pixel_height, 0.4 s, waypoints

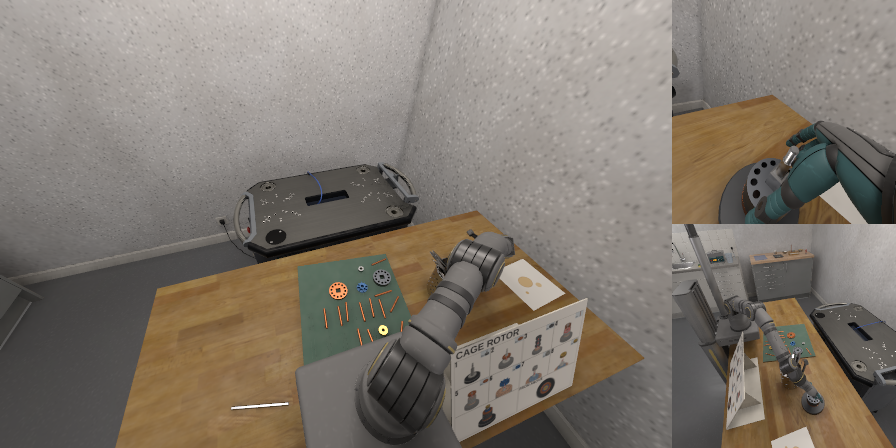R 542 705 569, -22 92 33, 82 -1 57, 60, tips 13 -10 103, 13 89 104, 6 36 62. Base. Camera 817, 0 71 71, 100 0 0

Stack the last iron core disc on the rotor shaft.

R480233194500502500500t500499500i500500500m500500499 B500500500
